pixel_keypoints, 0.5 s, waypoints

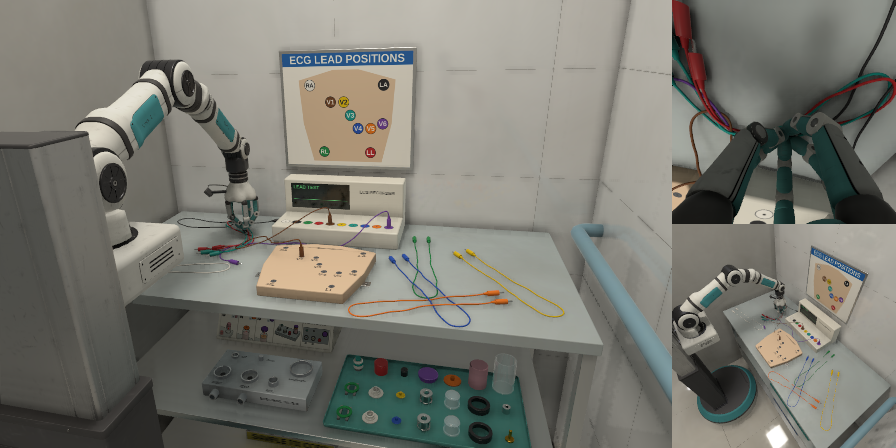R -303 4 1524, 3 94 35, 73 -25 63, 4, tips 0 -4 144, 13 -6 143, 6 15 144, -5 8 142, -12 -3 143. Base. Camera 570, -3 -94 -35

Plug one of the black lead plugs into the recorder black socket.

R390451488392504493396504485t500504497i493505495m497490495r503495497l507502496 B500500500
